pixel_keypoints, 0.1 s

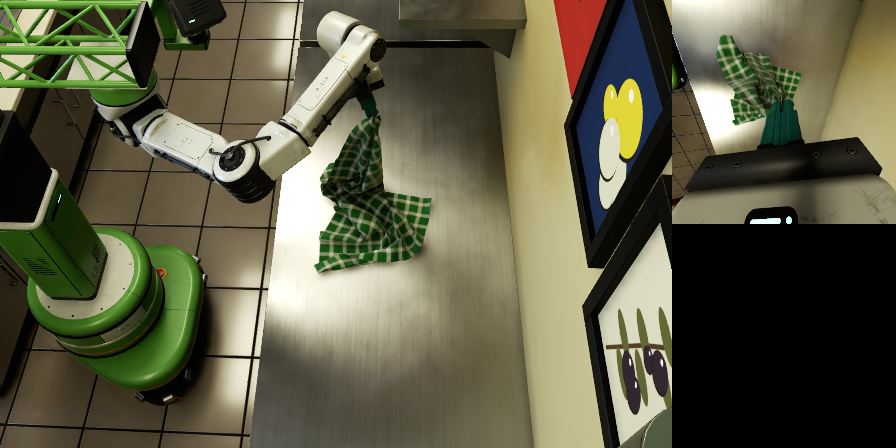R 77 -256 1482, 30 51 81, 94 -32 -14, 3. Camera 2339, -5 -54 -84

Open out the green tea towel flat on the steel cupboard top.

R525269506533327507546320505
